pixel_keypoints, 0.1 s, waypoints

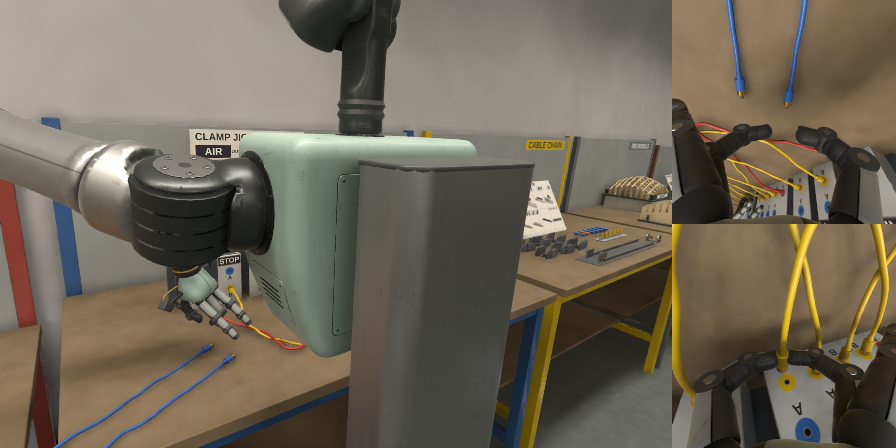R 19 173 1323, -43 88 22, -75 -21 -63, 7, tips 0 -14 127, 23 104 128, 0 10 129, -23 103 128. L -300 230 899, 12 89 45, -91 -9 41, 24, tips 0 22 129, 23 -102 129, 0 -20 131, -23 -103 129. Base. Camera 527, 4 -97 -25

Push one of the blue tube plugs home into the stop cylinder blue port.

R520529500506575498503573503t500516489i500500500m500475481r500500499 L356583500363643500378649500t500500500i500500500m500500499r500500500 B500500500
